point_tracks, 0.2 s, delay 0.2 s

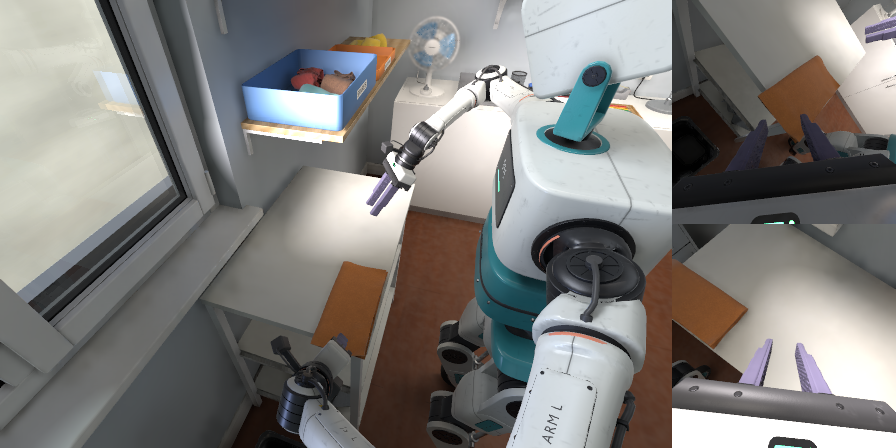R 115 -54 1030, -47 71 52, -16 -65 74, 40. L -9 283 739, 17 8 98, 65 -76 -5, 58. Base. Camera 1545, -2 -75 -66
0: (393.7, 175.4, 0.967)
1: (374.5, 211.8, 1.008)
2: (369.8, 199.9, 1.053)
10: (319.9, 368.9, 0.621)
11: (342.5, 336.6, 0.737)
12: (320.0, 362.5, 0.741)
base: (0.000, 0.000, 0.000)

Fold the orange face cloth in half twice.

10: (318.7, 391.8, 0.623)
11: (340.0, 344.4, 0.732)
12: (323.4, 373.5, 0.748)
